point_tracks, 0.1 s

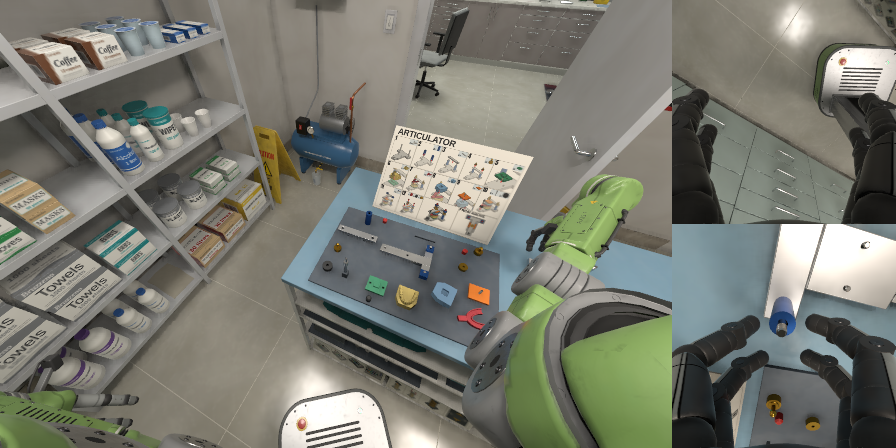R 612 94 738, 2 64 77, -18 76 -63, 39, tips 19 -28 146, 18 27 147, -18 23 146, -18 -23 146. L -485 382 477, 0 64 77, 98 -13 11, 126, tips 18 74 147, 18 -74 147, -18 -74 147, -18 74 147. Base. Head -10 50. Camera 698, 0 -64 -77
0: (566.5, 229.7, 0.645)
1: (535.0, 246.3, 0.756)
2: (541.7, 262.8, 0.719)
3: (0.019, -0.028, 0.146)
4: (0.018, 0.027, 0.147)
5: (-0.018, 0.023, 0.146)
6: (-0.018, -0.023, 0.146)
10: (26.2, 417.2, 0.385)
11: (126.4, 410.9, 0.485)
12: (44.1, 427.5, 0.469)
13: (0.018, 0.074, 0.147)
14: (0.018, -0.074, 0.147)
15: (-0.018, -0.074, 0.147)
16: (-0.018, 0.074, 0.147)
base: (0.000, 0.000, 0.000)
head: (-0.174, 0.877)

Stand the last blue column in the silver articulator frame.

0: (566.4, 229.7, 0.646)
1: (535.0, 246.7, 0.756)
2: (541.4, 262.4, 0.720)
3: (0.019, -0.026, 0.146)
4: (0.018, 0.026, 0.147)
5: (-0.018, 0.025, 0.146)
6: (-0.018, -0.025, 0.146)
10: (26.3, 417.0, 0.385)
11: (126.5, 410.8, 0.485)
12: (44.2, 427.4, 0.469)
